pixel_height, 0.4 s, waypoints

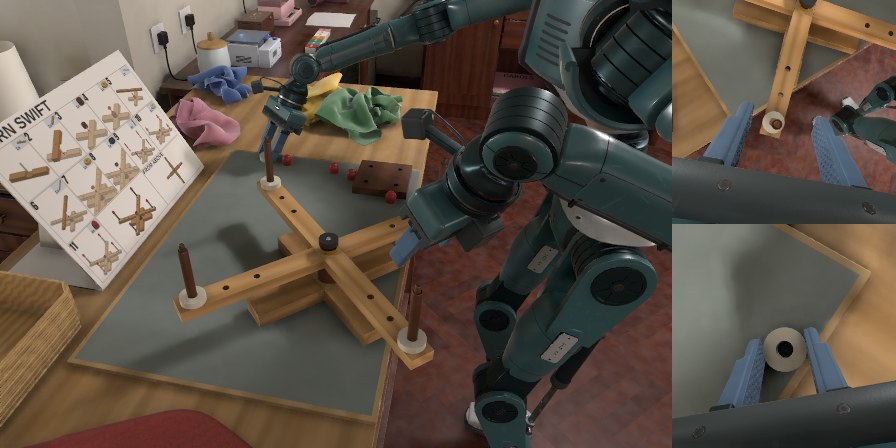R -160 620 1119, -43 86 -27, -53 0 85, 37. L 98 391 490, -27 87 40, 83 0 56, 54. Base. Camera 645, 0 59 80, 100 0 0

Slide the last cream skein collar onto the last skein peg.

R271142056500493500463 B500500500
